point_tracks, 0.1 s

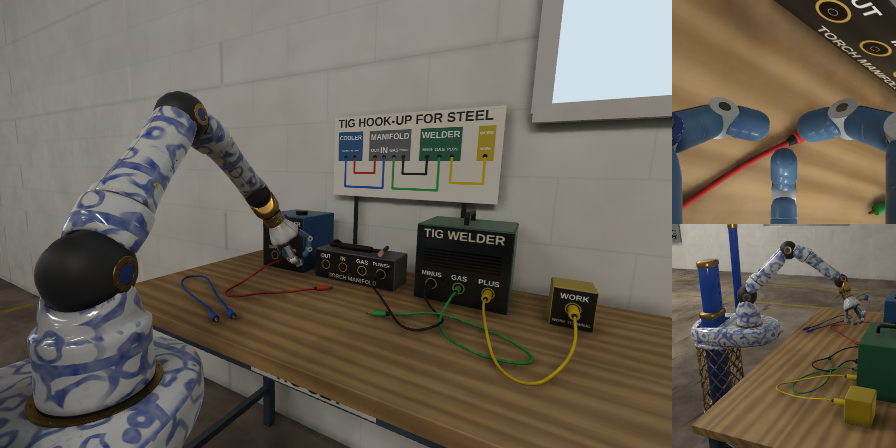R -107 113 1047, 45 79 42, 80 -16 -57, 21, tips 0 -19 133, 16 9 132, -17 10 132. Base. Camera 1216, 2 -99 -15
0: (280.7, 229.3, 0.997)
1: (295.9, 259.7, 1.059)
2: (305.7, 258.4, 1.035)
3: (0.000, -0.019, 0.133)
4: (0.016, 0.009, 0.132)
5: (-0.017, 0.010, 0.132)
base: (0.000, 0.000, 0.000)

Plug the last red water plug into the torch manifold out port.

0: (288.4, 238.5, 0.984)
1: (306.2, 269.9, 1.035)
2: (314.5, 269.1, 1.005)
3: (0.000, -0.018, 0.132)
4: (0.016, 0.010, 0.132)
